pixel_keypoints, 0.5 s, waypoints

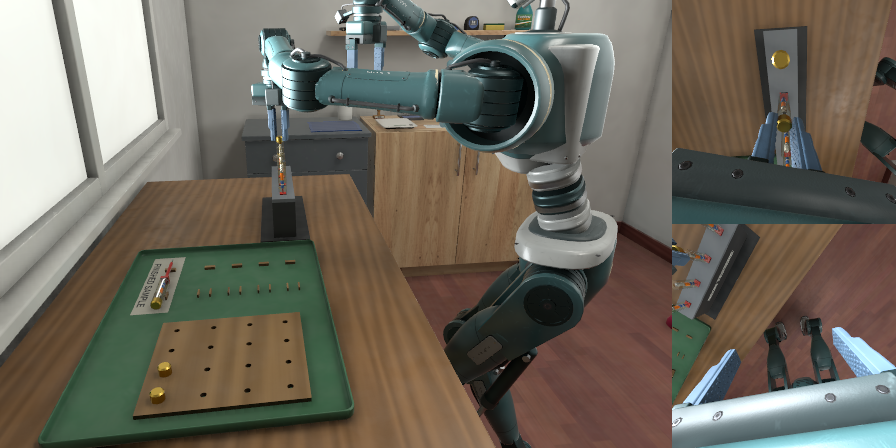R 72 -353 1163, 0 93 38, 55 -32 77, 110. L -135 -213 1171, 1 93 37, 99 5 -15, 17. Base. Camera 442, 0 -93 -38

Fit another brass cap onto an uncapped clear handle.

R530197500 L440294501449371502438370501
